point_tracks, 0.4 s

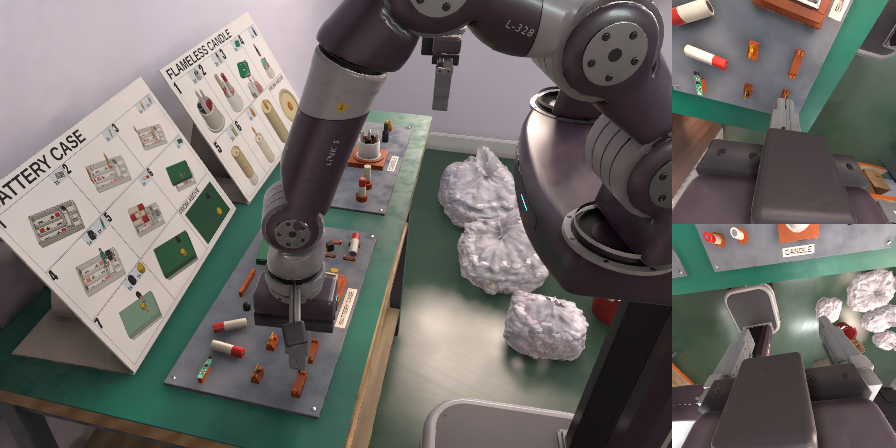R 207 -257 1094, 0 82 58, 18 -57 81, 94. L -48 173 728, -1 82 58, 99 8 -11, 0. Camera 1418, 0 -82 -58
0: (447.2, 30.6, 1.025)
1: (439.2, 104.0, 1.048)
2: (440.7, 82.1, 1.140)
10: (294.9, 286.1, 0.659)
11: (305.5, 355.8, 0.727)
12: (290.5, 354.1, 0.729)

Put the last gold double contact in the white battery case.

0: (447.2, 30.6, 1.026)
1: (439.1, 103.9, 1.049)
2: (440.7, 82.2, 1.141)
10: (299.7, 251.3, 0.689)
11: (309.3, 318.1, 0.762)
12: (296.3, 323.4, 0.754)
